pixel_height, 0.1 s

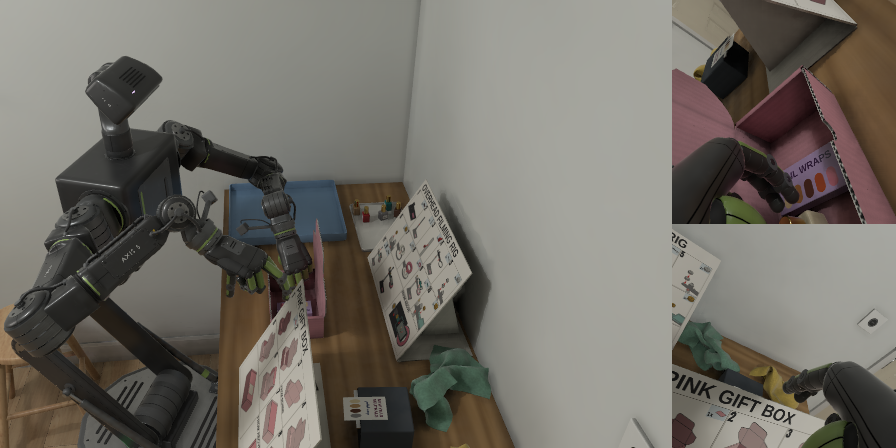R -132 810 963, 20 98 -4, 96 -21 -20, 96, tips 15 -12 123, 23 106 124, 6 106 125, -10 40 66, -21 39 60. L -81 1087 1318, 16 99 6, -33 0 94, 26, tips 15 -25 125, 24 -66 126, 6 -67 125, -10 -41 60, -22 -40 55. Base. Camera 1142, 1 56 83, 100 -3 0

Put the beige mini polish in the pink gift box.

R257291332500500500500t500500500i499500500m499500500r500500500l500500500 L294282065500500500499t500498500i500499499m500500500r500500504l500500503 B500500500
